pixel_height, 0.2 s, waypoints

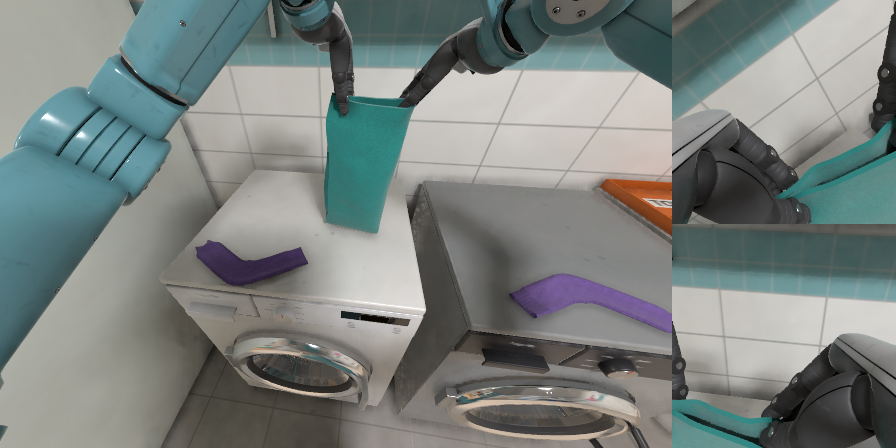R 117 86 420, -58 76 29, 33 -11 94, 0, tips 13 36 126, 21 50 126, 4 50 127. L 16 91 438, 18 98 9, -15 12 -98, 3, tips 15 -34 126, 22 -51 126, 3 -52 126. Base. Head 9 40. Camera 426, 0 65 76, 100 0 0

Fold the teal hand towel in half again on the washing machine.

R404108331502500500500t503518494i500490496m501494496 L343109326501500500497t502476492i498512494m501508496 B500500500 E500500
